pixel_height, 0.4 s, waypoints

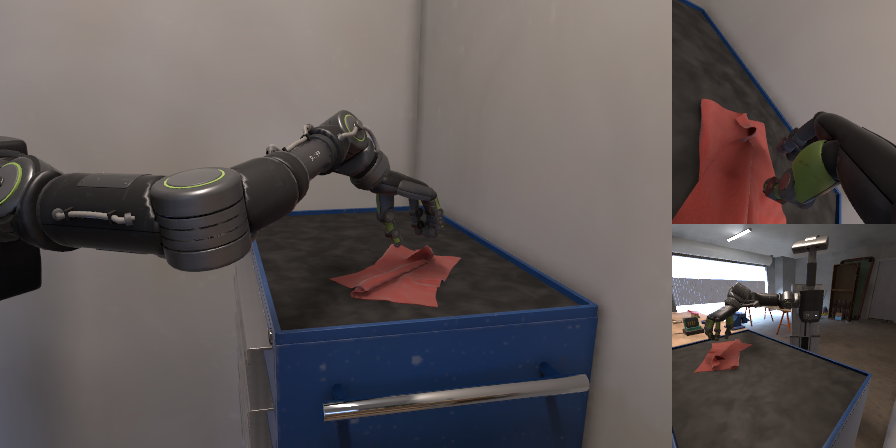R 124 245 910, 19 98 5, 86 -19 46, 34, tips 16 24 114, 25 73 114, 6 76 114, -11 76 111, -28 78 98. Camera 428, 0 25 97, 100 0 0

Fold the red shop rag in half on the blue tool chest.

R413224173513546471496t501503500i501500500m500497500r500498500l500497500
